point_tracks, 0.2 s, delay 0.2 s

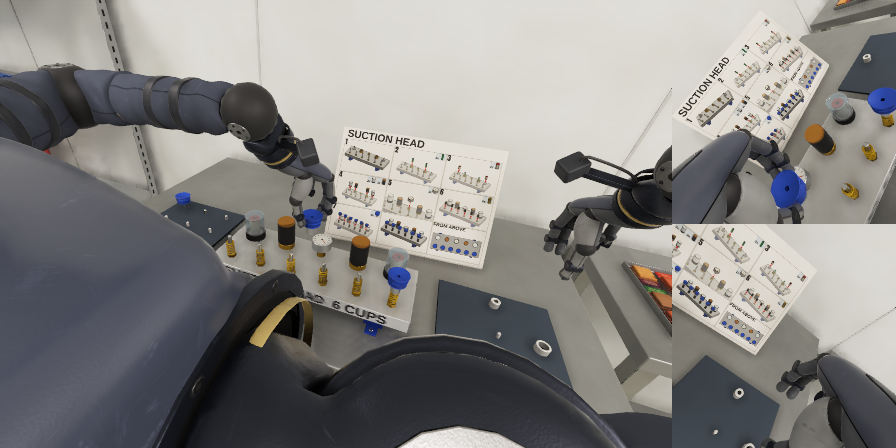R 359 54 482, -8 83 55, 32 -50 80, 52, tips 15 13 124, 24 80 126, 6 80 126, -10 40 66, -21 39 60. L -45 -14 563, -9 83 55, -72 33 -61, 30, tips 15 -24 124, 24 -69 126, 6 -68 125, -10 -43 56, -22 -41 51. Base. Camera 489, 8 -83 -55
0: (603.3, 189.8, 0.416)
1: (566.7, 271.0, 0.454)
2: (554.4, 244.2, 0.511)
3: (0.015, 0.013, 0.124)
4: (0.024, 0.080, 0.126)
5: (0.006, 0.080, 0.126)
6: (-0.010, 0.040, 0.066)
7: (-0.021, 0.039, 0.060)
10: (313.8, 153.9, 0.497)
11: (300.2, 219.8, 0.548)
12: (320.8, 211.4, 0.578)
13: (0.015, -0.024, 0.124)
14: (0.024, -0.069, 0.126)
15: (0.006, -0.068, 0.125)
16: (-0.010, -0.043, 0.056)
17: (-0.022, -0.041, 0.051)
base: (0.000, 0.000, 0.000)

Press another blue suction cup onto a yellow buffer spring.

0: (603.6, 190.0, 0.416)
1: (566.7, 271.1, 0.454)
2: (554.5, 244.3, 0.511)
4: (0.024, 0.079, 0.126)
5: (0.006, 0.079, 0.126)
7: (-0.022, 0.039, 0.059)
10: (364.8, 177.0, 0.468)
11: (348.3, 242.6, 0.524)
12: (362.3, 235.7, 0.544)
13: (0.017, -0.043, 0.119)
14: (0.023, -0.058, 0.123)
15: (0.006, -0.059, 0.122)
16: (-0.010, -0.042, 0.056)
17: (-0.021, -0.041, 0.051)
